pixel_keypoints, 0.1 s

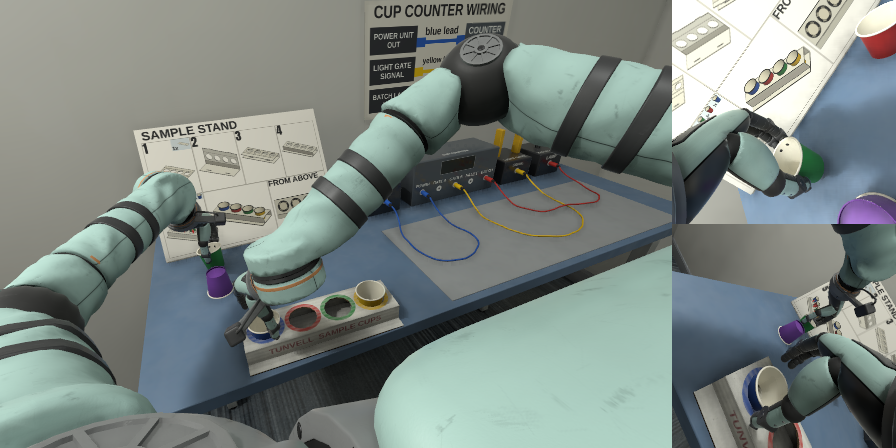R -119 146 519, 6 78 62, -68 -43 60, 68, tips 13 -1 105, 18 79 105, 3 80 105. L -268 56 706, 4 86 51, 13 50 -86, 42, tips 13 -10 105, 18 -65 105, 4 -65 105. Base. Camera 444, -4 -86 -51

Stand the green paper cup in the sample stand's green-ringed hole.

R405541487440653485408601492t500499500i500500500m500500500 L361462500373547510377529491t500498500i500503500m500500500
